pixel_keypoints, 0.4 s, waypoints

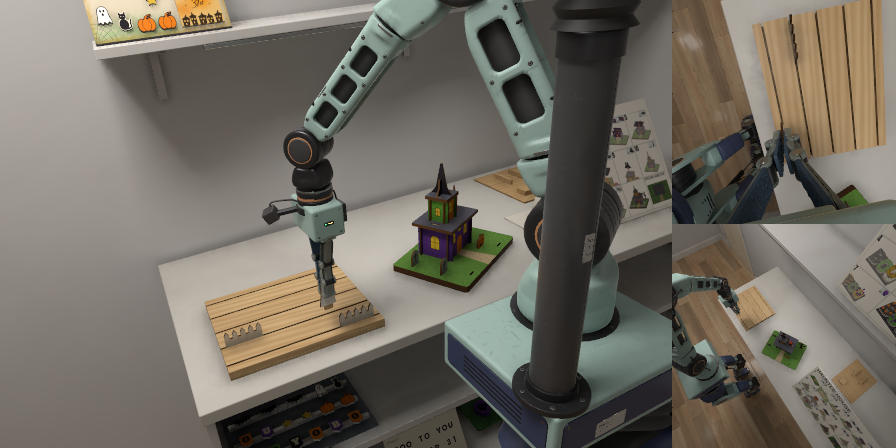R -19 118 968, 9 89 44, -45 -36 82, 3. Base. Camera 650, -10 -89 -44

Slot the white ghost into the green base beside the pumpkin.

R551436547557522548552518541 B500500500
